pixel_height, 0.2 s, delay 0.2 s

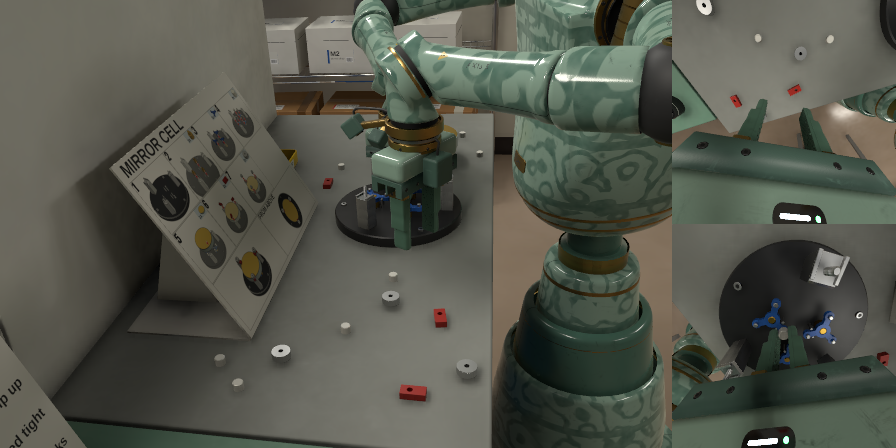R 74 530 1084, 0 100 0, -96 0 27, 13. L 70 431 765, 0 100 0, 70 0 72, 46. Base. Camera 587, -4 48 88, 100 8 0

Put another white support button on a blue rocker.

R401190059500500500515 L416229156
